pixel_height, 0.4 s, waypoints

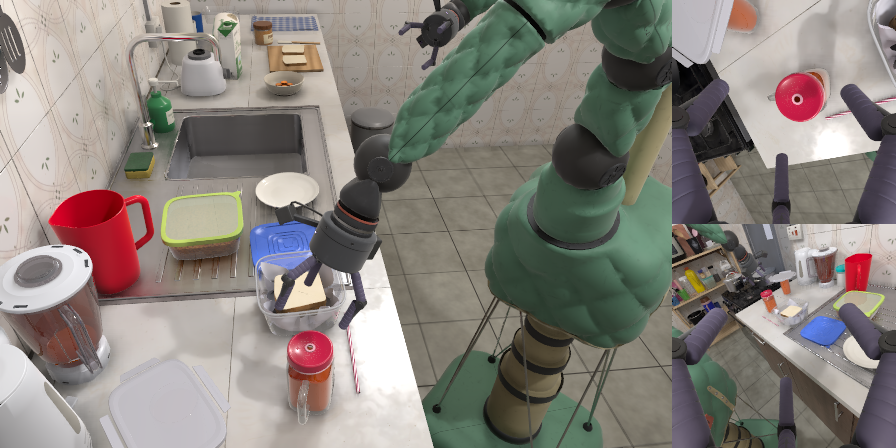R 212 398 1216, -52 7 -85, -83 -29 48, 102. L -29 559 515, -40 89 -23, -11 20 97, 102. Camera 773, 1 62 79, 100 -2 0

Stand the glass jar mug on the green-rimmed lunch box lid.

R420043375500500500501 L304330173499496494500
